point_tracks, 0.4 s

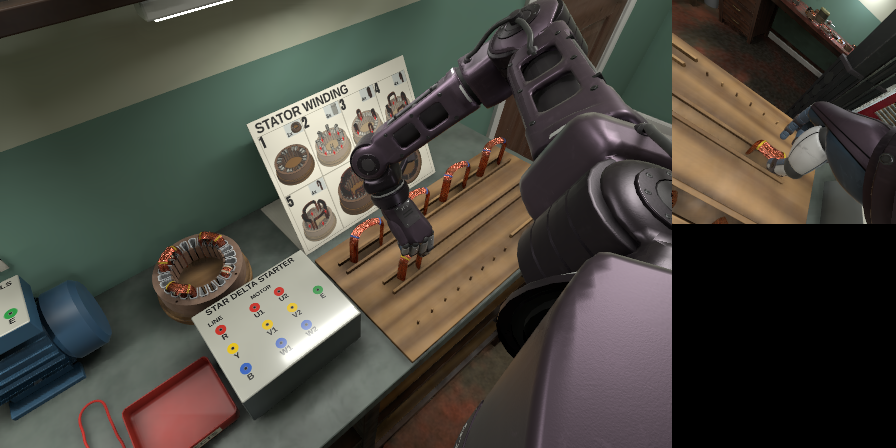R 146 39 730, 10 55 83, 62 62 -48, 19, tips 12 17 104, 13 62 105, 5 37 62, -8 34 55, -18 33 50. Base. Camera 674, -4 -67 -74
0: (417.5, 207.0, 0.630)
1: (405.0, 237.1, 0.739)
2: (419.9, 250.5, 0.721)
3: (0.012, 0.017, 0.104)
4: (0.013, 0.062, 0.105)
5: (0.005, 0.037, 0.062)
6: (-0.008, 0.034, 0.055)
7: (-0.018, 0.033, 0.050)
base: (0.000, 0.000, 0.000)

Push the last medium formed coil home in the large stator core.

0: (414.9, 215.8, 0.648)
1: (402.8, 244.1, 0.757)
2: (417.5, 257.3, 0.738)
3: (0.013, 0.017, 0.104)
5: (0.005, 0.037, 0.061)
6: (-0.009, 0.034, 0.055)
7: (-0.017, 0.033, 0.050)
